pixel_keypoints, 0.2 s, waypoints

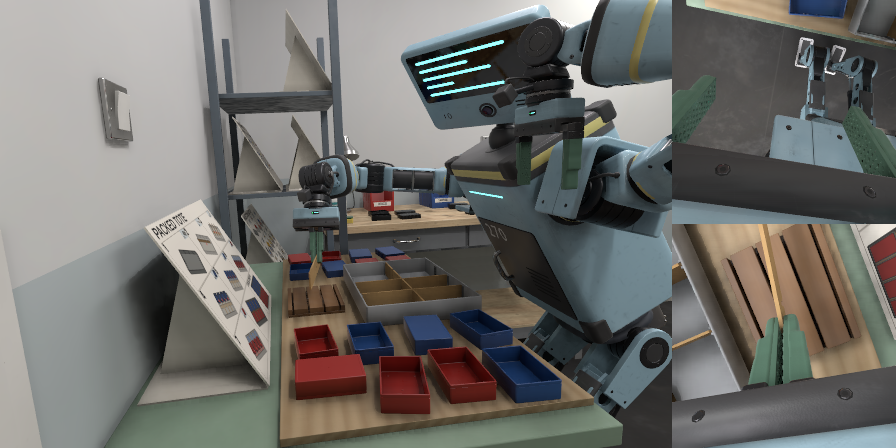R -46 82 941, 2 96 -26, -100 3 6, 2. L 342 -73 642, 5 99 16, -9 -16 98, 110. Base. Camera 344, -5 -99 -16

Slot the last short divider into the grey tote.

R492476508492547509486548510 L709319500 B500500500
